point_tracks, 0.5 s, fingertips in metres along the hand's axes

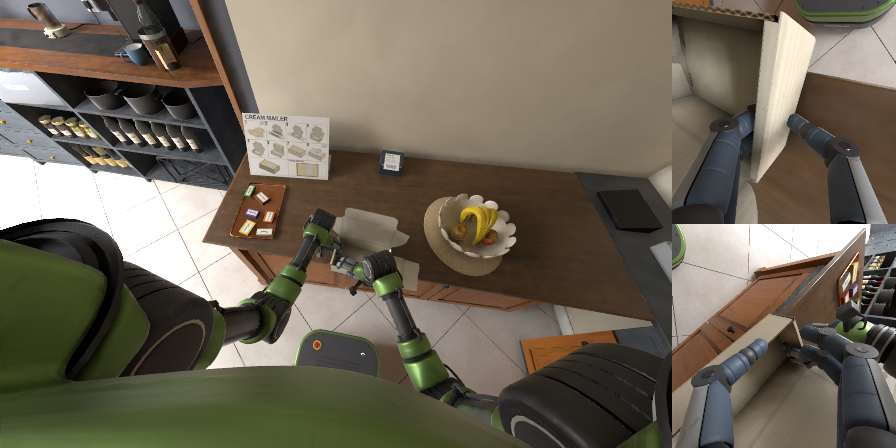R 35 169 849, -57 1 82, -58 -71 -40, 36, tips 0 -27 146, 12 26 146, -12 26 146. L -3 114 975, 46 51 72, -88 13 47, 7, tips 0 11 145, 12 -11 147, -12 -14 147. Base. Camera 924, 0 -51 -86
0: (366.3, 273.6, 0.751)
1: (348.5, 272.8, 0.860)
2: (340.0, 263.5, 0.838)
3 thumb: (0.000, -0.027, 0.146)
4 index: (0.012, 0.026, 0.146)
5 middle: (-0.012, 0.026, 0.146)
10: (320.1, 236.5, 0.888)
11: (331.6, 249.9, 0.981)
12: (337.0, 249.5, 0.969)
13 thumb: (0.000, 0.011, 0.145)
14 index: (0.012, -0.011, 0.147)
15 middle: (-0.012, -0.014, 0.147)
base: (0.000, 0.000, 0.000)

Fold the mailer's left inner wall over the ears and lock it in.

0: (392.3, 264.2, 0.732)
1: (379.7, 267.3, 0.849)
2: (367.2, 261.6, 0.836)
10: (320.0, 236.4, 0.889)
11: (332.3, 249.8, 0.980)
12: (336.3, 249.4, 0.971)
13 thumb: (0.000, 0.003, 0.141)
14 index: (0.012, -0.002, 0.144)
15 middle: (-0.012, -0.005, 0.144)
